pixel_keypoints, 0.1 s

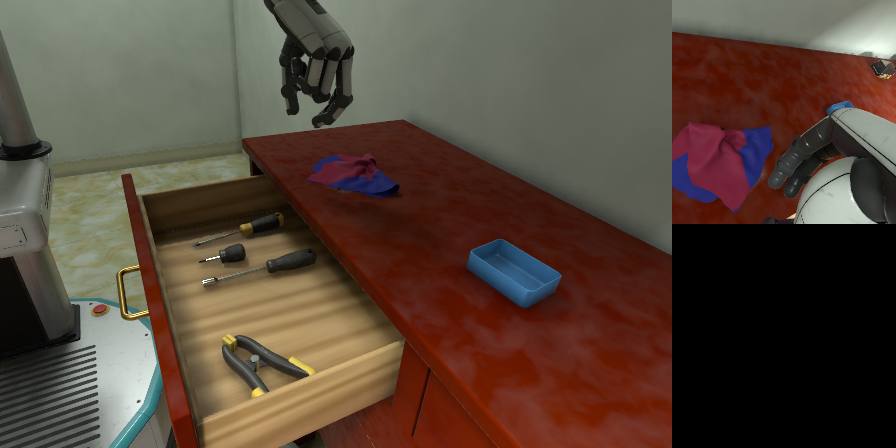R -48 -198 713, -21 79 57, 90 38 -20, 32, tips 22 39 177, 34 92 178, 9 92 178, -14 57 94, -30 56 85. Camera 1111, 5 -85 -52

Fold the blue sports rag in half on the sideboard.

R474206465441309472482330464t500487500i500517500m500516500r500500500l500500500
